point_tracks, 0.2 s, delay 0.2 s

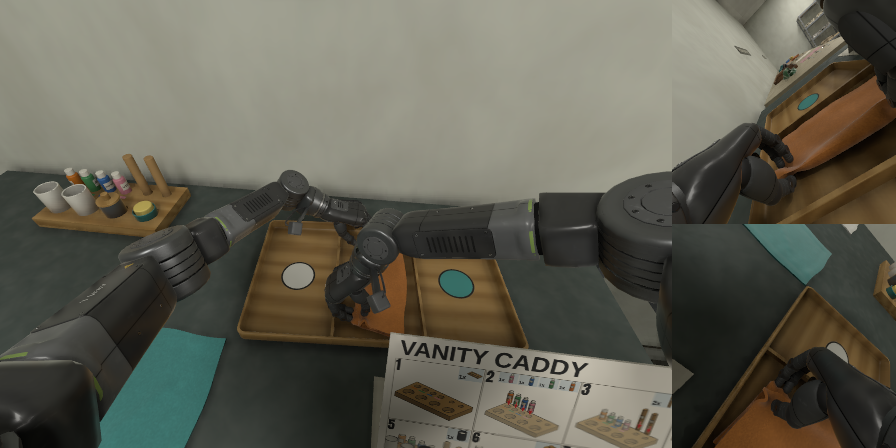R 41 182 627, 33 68 65, -94 19 28, 15, tips 15 31 125, 24 62 125, 6 61 125, -10 40 66, -21 39 59. L 65 44 760, 38 67 64, -92 22 31, 16, tips 15 -31 124, 24 -62 125, 6 -62 125, -10 -40 66, -21 -39 59. Base. Head 14 43. Camera 597, -1 -71 -71
0: (335.9, 278.5, 0.549)
1: (363.1, 310.3, 0.622)
2: (346.6, 312.1, 0.632)
3: (0.015, 0.031, 0.125)
4: (0.024, 0.062, 0.125)
5: (0.006, 0.061, 0.125)
6: (-0.010, 0.040, 0.066)
7: (-0.021, 0.039, 0.059)
10: (343.8, 206.6, 0.684)
11: (354.2, 242.1, 0.766)
12: (367.9, 239.1, 0.755)
13: (0.015, -0.031, 0.124)
14: (0.024, -0.062, 0.125)
15: (0.006, -0.062, 0.125)
16: (-0.010, -0.040, 0.066)
17: (-0.021, -0.039, 0.059)
base: (0.000, 0.000, 0.000)
head: (0.250, 0.752)

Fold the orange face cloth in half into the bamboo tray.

0: (332.5, 280.0, 0.553)
1: (363.7, 311.2, 0.624)
2: (341.7, 313.8, 0.637)
3: (0.015, 0.032, 0.124)
4: (0.024, 0.063, 0.125)
5: (0.006, 0.086, 0.129)
10: (342.6, 206.4, 0.685)
11: (353.4, 241.8, 0.767)
12: (366.9, 238.9, 0.756)
13: (0.015, -0.031, 0.125)
15: (0.006, -0.062, 0.126)
16: (-0.010, -0.041, 0.066)
base: (0.000, 0.000, -0.001)
head: (0.247, 0.753)
